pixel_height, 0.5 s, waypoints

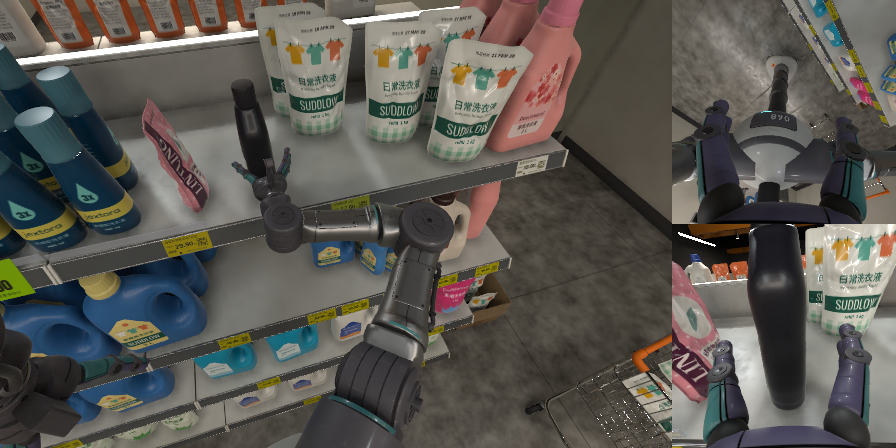R -139 417 490, -33 0 95, 95 0 33, 83, tips 0 -50 96, 8 49 97, -8 50 97. L -209 328 52, 0 100 0, 47 0 88, 83, tips 0 50 96, 8 -49 97, -8 -49 97. Camera 977, 0 78 63, 100 0 0

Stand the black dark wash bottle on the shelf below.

R256142559500500500500t500501500 L092415649
